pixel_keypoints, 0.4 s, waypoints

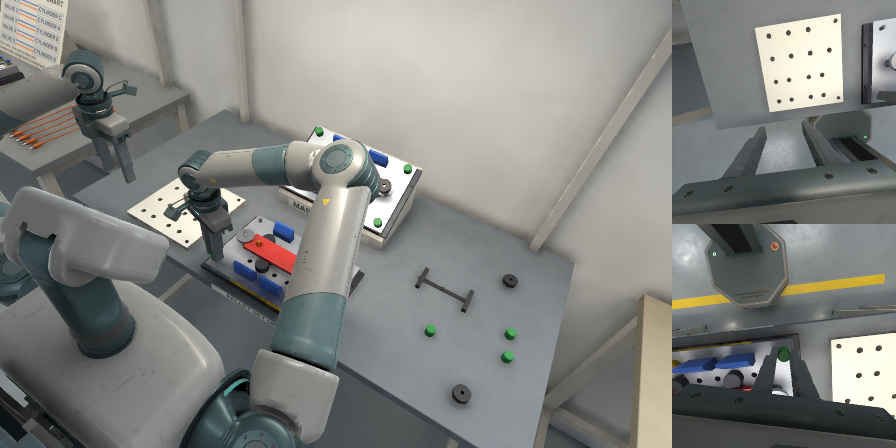R -307 71 1030, -10 70 71, -69 -56 46, 22. L -547 -133 1025, -9 70 71, 85 42 -31, 66. Base. Camera 867, 9 -70 -71

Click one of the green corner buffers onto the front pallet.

R374495508381549512377541502 L270359500296430500273410500 B500500500
